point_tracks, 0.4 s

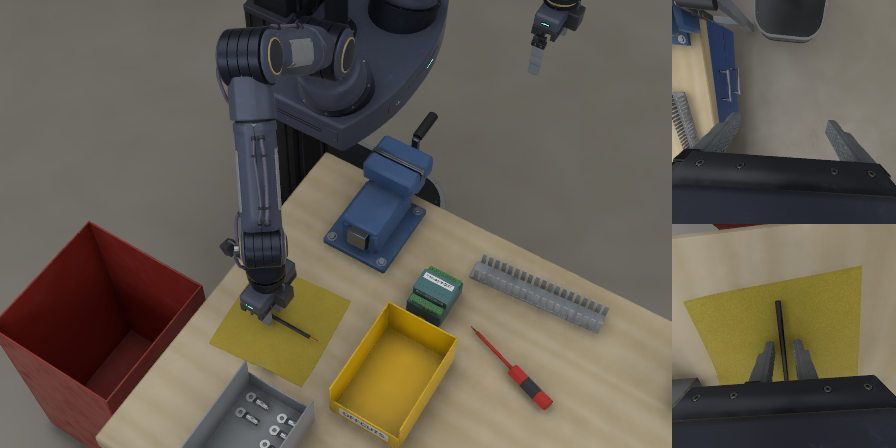R -120 165 1758, 1 56 83, 54 -70 47, 23. L 399 -331 1775, 0 56 83, 53 -70 47, 110. Camera 2411, -1 -56 -83
0: (266.5, 278.2, 1.659)
1: (264.1, 320.1, 1.748)
2: (277.4, 302.8, 1.768)
10: (559.4, -1.3, 1.676)
11: (561.7, 26.2, 1.806)
12: (532.2, 68.7, 1.744)

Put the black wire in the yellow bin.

0: (266.2, 278.6, 1.658)
1: (267.3, 315.8, 1.753)
2: (273.6, 307.7, 1.762)
10: (559.4, -1.2, 1.676)
11: (561.6, 26.3, 1.806)
12: (532.2, 68.8, 1.744)
